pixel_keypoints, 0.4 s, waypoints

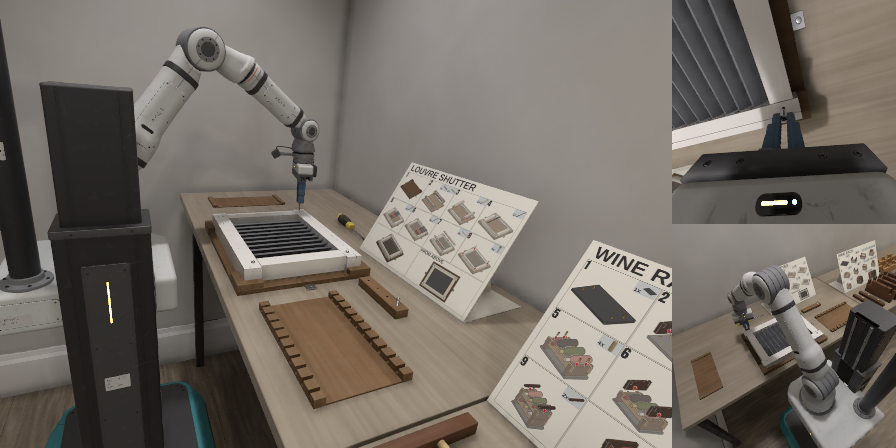R -117 -82 1287, -10 94 32, -27 -34 90, 8. Base. Camera 445, 9 -94 -32

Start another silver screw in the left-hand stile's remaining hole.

R466409501464464504463462497
